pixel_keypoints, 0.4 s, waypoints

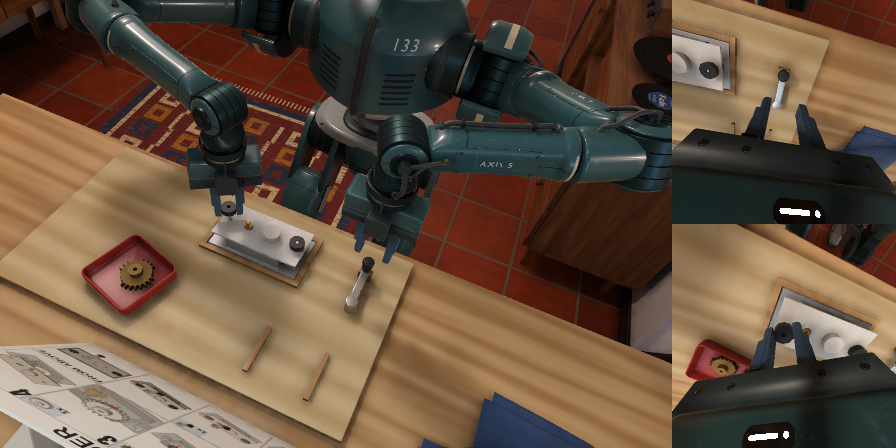R -184 -29 856, -11 63 77, 98 -8 20, 25. L 59 38 766, -11 63 77, 91 37 -17, 35. Base. Camera 737, 11 -63 -77

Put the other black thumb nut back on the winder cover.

R389399503387476505400474499 B500500500
